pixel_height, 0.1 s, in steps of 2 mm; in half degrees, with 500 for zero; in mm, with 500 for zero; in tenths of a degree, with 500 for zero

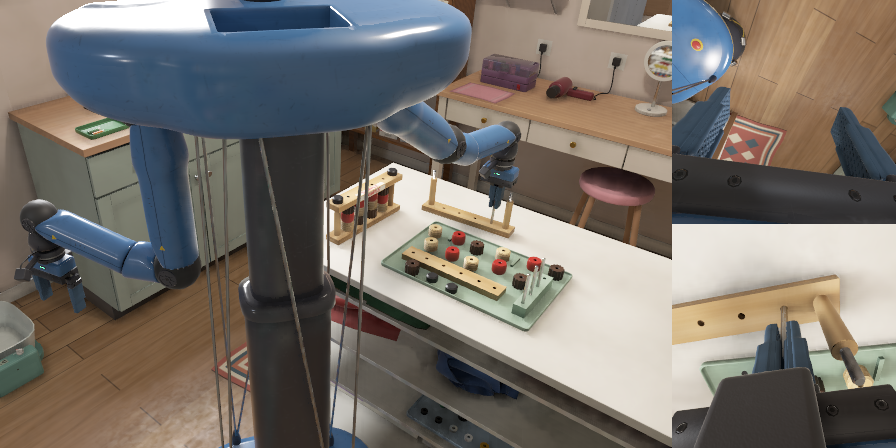R 495 876 1581, 0 100 -1, 82 -1 -58, 7. L -623 885 1103, 0 100 0, -90 0 43, 94. Base. Camera 1768, 1 52 86, 100 -2 0

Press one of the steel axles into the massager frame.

R494202445501500501493 L061299441 B500500500
